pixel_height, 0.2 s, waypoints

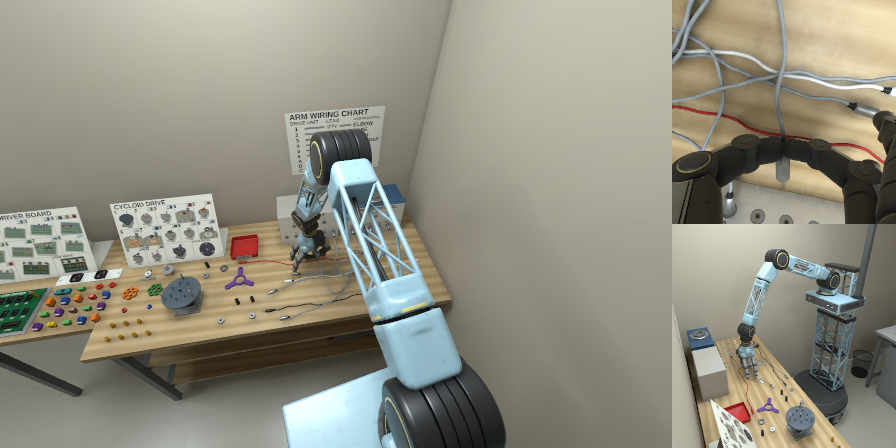R -92 1008 788, 7 99 8, -95 9 -29, 0, tips 0 -12 159, 30 101 173, 0 8 161, -30 101 173. Base. Camera 1075, 0 71 70, 100 0 0

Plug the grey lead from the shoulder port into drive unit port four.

R316251059501514499501t500516489i500497502m500473480r500497502 B500500500
